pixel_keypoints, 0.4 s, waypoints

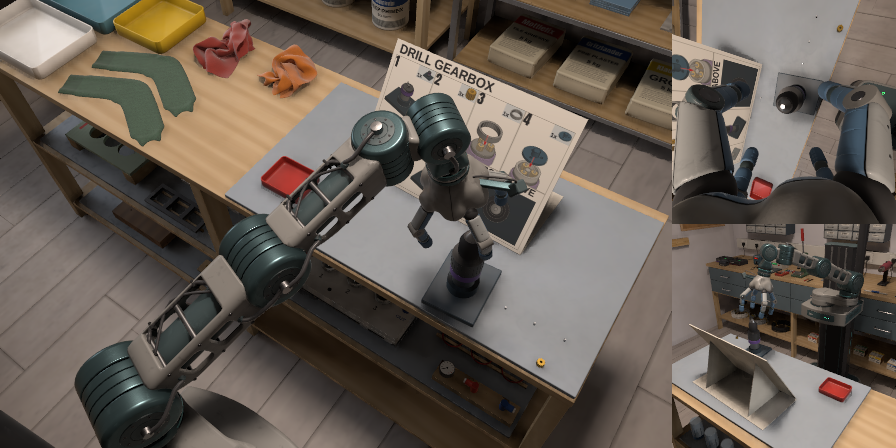R 212 -8 1005, 31 44 84, -87 49 5, 121, tips 0 -70 158, 70 0 158, 0 70 158, -70 0 158. Camera 1063, -6 -60 -80

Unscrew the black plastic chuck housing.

R638459564654500571607545536t500517500i481500500m500481500r519500500
